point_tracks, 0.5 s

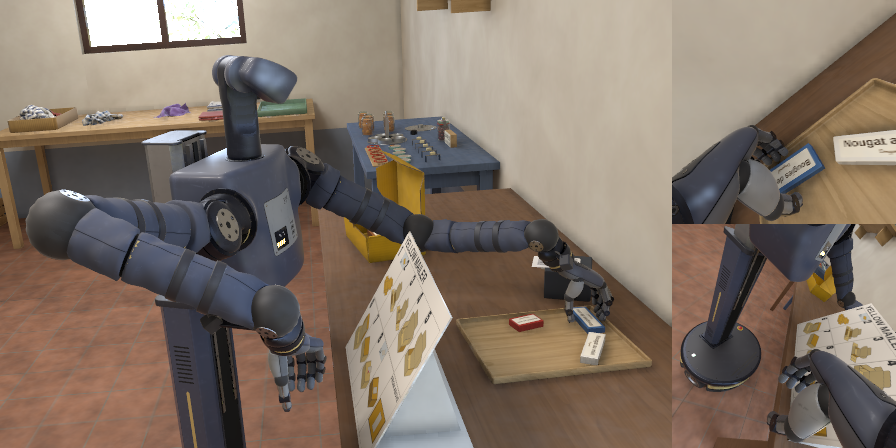R -74 275 1124, 6 95 30, 15 -31 94, 42, tips 15 18 124, 21 75 126, 4 75 125, -12 75 121, -28 78 109. L 567 207 1561, 6 95 31, -100 8 -3, 54, tips 15 -12 124, 21 -81 126, 4 -81 125, -12 -82 122, -28 -84 109. Base. Camera 1517, -6 -95 -31
0: (283.6, 325.2, 1.088)
1: (285.7, 402.4, 1.095)
2: (293.8, 381.9, 1.154)
3: (0.015, 0.018, 0.124)
4: (0.021, 0.075, 0.126)
5: (0.004, 0.075, 0.125)
6: (-0.012, 0.075, 0.121)
7: (-0.028, 0.078, 0.109)
10: (588.1, 265.1, 1.524)
11: (569.5, 315.8, 1.559)
12: (601.5, 313.1, 1.562)
13: (0.015, -0.012, 0.124)
14: (0.021, -0.081, 0.126)
15: (0.004, -0.081, 0.125)
16: (-0.012, -0.082, 0.122)
17: (-0.028, -0.084, 0.109)
base: (0.000, 0.000, 0.000)

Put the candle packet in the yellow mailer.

0: (283.7, 325.3, 1.088)
1: (285.8, 402.5, 1.095)
2: (293.9, 382.0, 1.154)
3: (0.015, 0.018, 0.125)
10: (587.4, 267.2, 1.526)
11: (570.2, 317.7, 1.562)
12: (599.4, 315.2, 1.564)
13: (0.015, -0.017, 0.124)
14: (0.021, -0.076, 0.126)
15: (0.004, -0.076, 0.126)
16: (-0.012, -0.077, 0.122)
17: (-0.028, -0.079, 0.109)
